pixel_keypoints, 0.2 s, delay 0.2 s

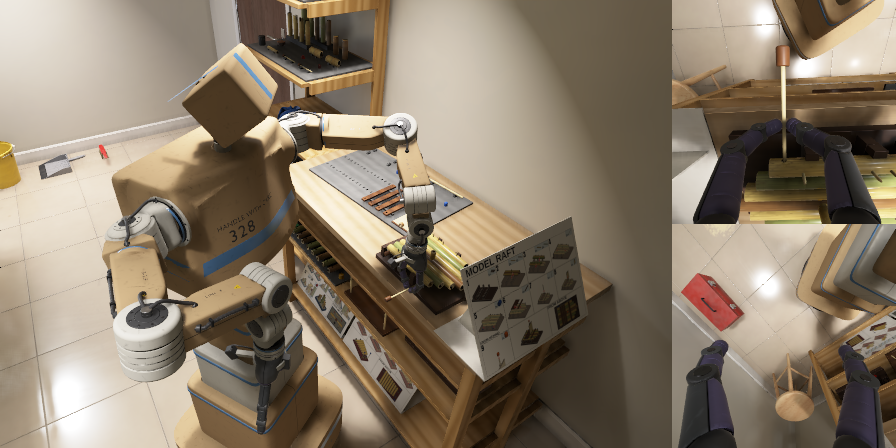R -136 359 964, -6 81 59, 15 -57 81, 126, tips 0 -74 146, 0 74 147. L 214 183 1339, -3 80 60, -53 -52 67, 3, tips 0 10 146, 0 -10 146. Base. Camera 1010, 1 -80 -60

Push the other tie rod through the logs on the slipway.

Rt500500500i500500500 L580543504573587501576591506t500500499i500500500 B500500500
